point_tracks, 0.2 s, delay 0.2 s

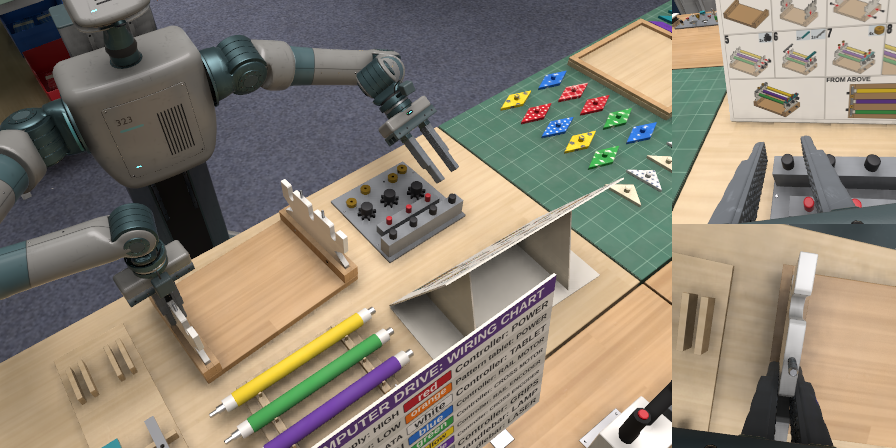R -316 178 1135, 6 65 76, 78 -50 37, 12. L 245 -118 1293, 60 80 3, -71 56 -42, 40. Base. Camera 1902, -6 -65 -76
0: (156.9, 278.4, 1.044)
1: (167.4, 318.1, 1.129)
2: (181.7, 309.1, 1.141)
10: (412.1, 127.3, 1.289)
11: (435.6, 177.2, 1.281)
12: (452.4, 163.4, 1.306)
base: (0.000, 0.000, 0.000)

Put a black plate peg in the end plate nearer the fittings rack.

0: (156.8, 278.0, 1.044)
1: (170.2, 316.0, 1.132)
2: (179.4, 310.1, 1.139)
10: (417.4, 142.1, 1.305)
11: (441.9, 190.5, 1.298)
12: (456.4, 178.3, 1.320)
